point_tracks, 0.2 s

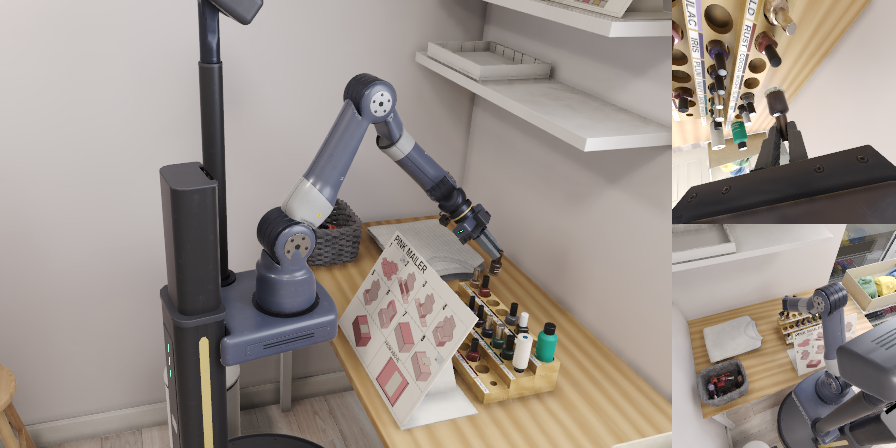R 411 72 1726, 65 76 6, 51 -50 70, 13. Base. Camera 1034, 4 -90 -44
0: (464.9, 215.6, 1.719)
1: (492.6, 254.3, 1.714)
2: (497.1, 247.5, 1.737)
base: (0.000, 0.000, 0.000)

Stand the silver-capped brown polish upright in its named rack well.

0: (471.7, 229.2, 1.705)
1: (501.5, 267.2, 1.694)
2: (504.7, 261.9, 1.716)
